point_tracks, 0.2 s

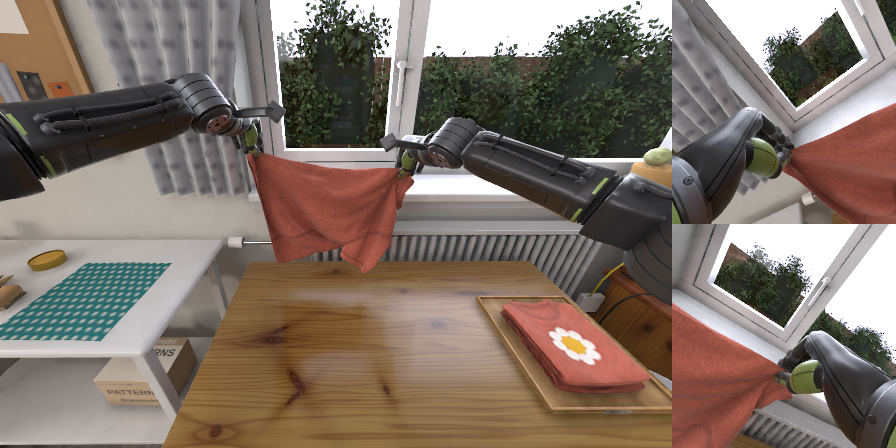R 162 -129 646, -10 49 87, 2 -87 49, 0, tips 15 41 125, 22 53 126, 4 49 126, -12 47 122, -28 49 109. L -183 -171 601, 0 49 87, 0 87 -49, 0, tips 15 -41 121, 22 -49 125, 3 -46 125, -13 -47 122, -28 -49 110. Base. Head 0 29. Camera 543, 0 -88 -48
0: (418.0, 133.5, 0.542)
1: (400.4, 174.5, 0.641)
2: (399.5, 168.3, 0.651)
3: (0.015, 0.041, 0.125)
4: (0.022, 0.053, 0.126)
5: (0.004, 0.049, 0.126)
6: (-0.012, 0.047, 0.122)
7: (-0.028, 0.049, 0.109)
10: (240.2, 103.4, 0.496)
11: (255.9, 152.7, 0.596)
12: (257.1, 146.4, 0.606)
13: (0.015, -0.041, 0.121)
14: (0.022, -0.049, 0.125)
15: (0.003, -0.046, 0.125)
16: (-0.013, -0.047, 0.122)
17: (-0.028, -0.049, 0.110)
base: (0.000, 0.000, 0.000)
head: (-0.002, 0.499)

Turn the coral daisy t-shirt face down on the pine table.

0: (417.9, 133.0, 0.543)
1: (400.5, 174.0, 0.642)
2: (399.6, 167.7, 0.652)
3: (0.021, 0.084, 0.098)
4: (0.018, 0.026, 0.113)
5: (0.005, 0.035, 0.118)
7: (-0.028, 0.050, 0.109)
10: (240.1, 104.5, 0.498)
11: (255.7, 153.4, 0.598)
12: (256.9, 147.1, 0.608)
13: (0.021, -0.070, 0.105)
14: (0.018, -0.024, 0.112)
15: (0.006, -0.035, 0.119)
head: (-0.003, 0.501)
